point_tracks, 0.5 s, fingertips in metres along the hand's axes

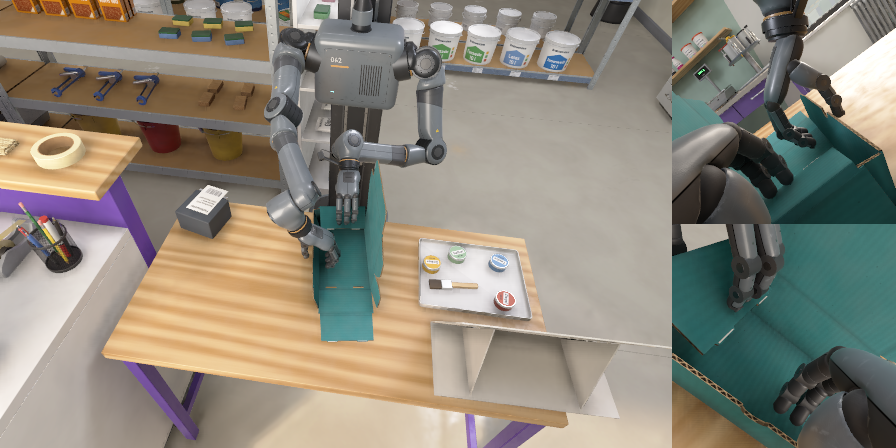R -53 90 1152, -15 67 73, 99 9 12, 45, tips 17 16 123, 26 77 124, 6 78 124, -15 78 121. L 20 -28 1234, -3 88 47, -1 -47 88, 55, tips 16 -11 123, 27 -82 125, 6 -82 124, -15 -76 121. Base. Camera 1752, 3 -68 -73
0: (321.6, 226.5, 1.065)
1: (305.2, 253.4, 1.148)
2: (327.7, 255.2, 1.156)
3 thumb: (0.017, 0.016, 0.123)
4 index: (0.026, 0.077, 0.124)
5 middle: (0.006, 0.078, 0.124)
6 ring: (-0.015, 0.078, 0.121)
10: (343.0, 177.4, 1.177)
11: (341.0, 208.6, 1.267)
12: (341.7, 219.6, 1.201)
13 thumb: (0.016, -0.011, 0.123)
14 index: (0.027, -0.082, 0.125)
15 middle: (0.006, -0.082, 0.124)
16 ring: (-0.015, -0.076, 0.121)
base: (0.000, 0.000, 0.000)

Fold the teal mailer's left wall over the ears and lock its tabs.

0: (325.3, 227.2, 1.065)
1: (308.2, 253.5, 1.148)
2: (326.9, 255.6, 1.156)
3 thumb: (0.017, 0.021, 0.123)
4 index: (0.026, 0.073, 0.124)
5 middle: (0.006, 0.072, 0.124)
6 ring: (-0.015, 0.072, 0.121)
10: (343.0, 177.4, 1.178)
11: (341.0, 208.7, 1.267)
12: (341.6, 219.5, 1.202)
13 thumb: (0.017, -0.012, 0.123)
14 index: (0.027, -0.083, 0.125)
15 middle: (0.006, -0.081, 0.124)
